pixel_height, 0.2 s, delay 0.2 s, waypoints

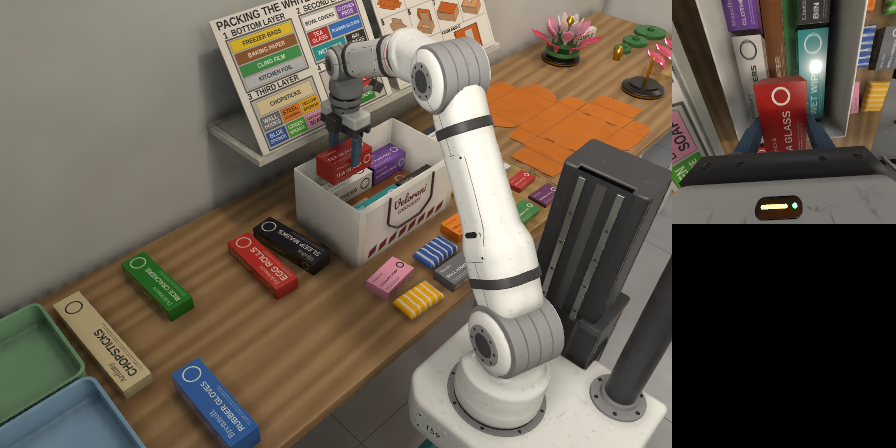R 20 755 1117, 0 100 -1, 68 0 -73, 58. Base. Camera 986, 0 65 76, 100 0 0

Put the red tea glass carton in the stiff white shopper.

R344183149500500500492 B500500500
